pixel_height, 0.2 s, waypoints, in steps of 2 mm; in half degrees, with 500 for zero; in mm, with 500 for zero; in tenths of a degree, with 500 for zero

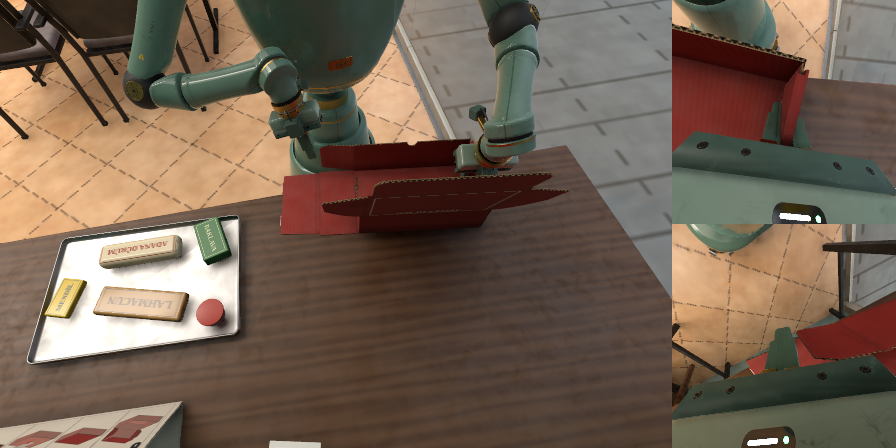R -93 650 579, 26 94 -20, 96 -26 3, 0. L 274 654 508, -1 94 35, 100 0 3, 9. Base. Camera 1482, -4 86 50, 100 5 0

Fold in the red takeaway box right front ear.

R319151415499501501500 L467172411505500500493 B500500500
